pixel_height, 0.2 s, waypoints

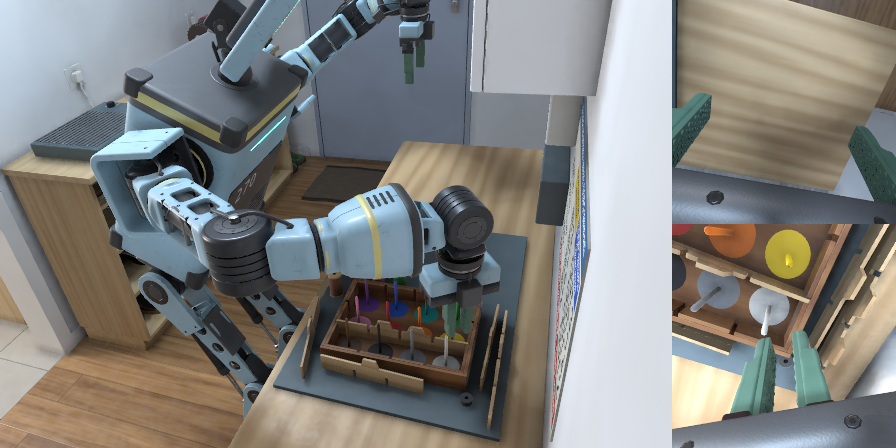R 136 639 648, 0 100 -1, 97 0 25, 15. L 152 442 1326, 0 100 0, 33 0 94, 110. Base. Camera 751, -5 55 83, 100 9 0

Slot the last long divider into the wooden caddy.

R466330109500518499500 L414069308
